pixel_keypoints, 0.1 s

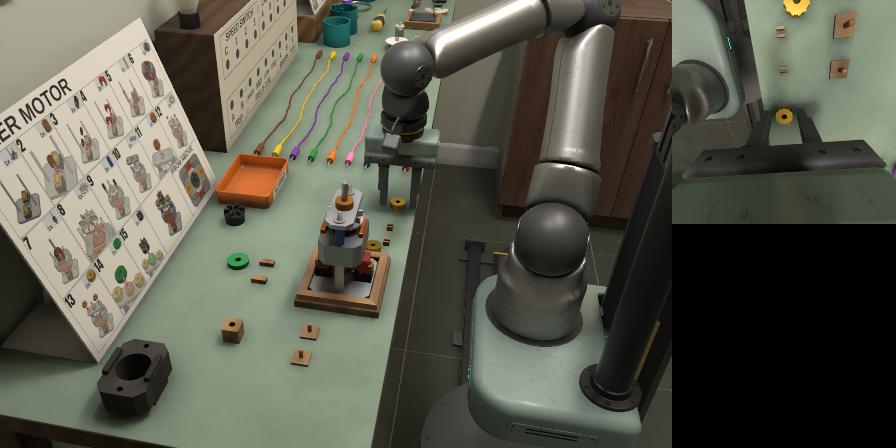R 103 -43 1049, 0 82 58, -98 -12 16, 38. Camera 597, 0 -81 -58

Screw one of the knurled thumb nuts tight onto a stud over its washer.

R565362500572462502550458498
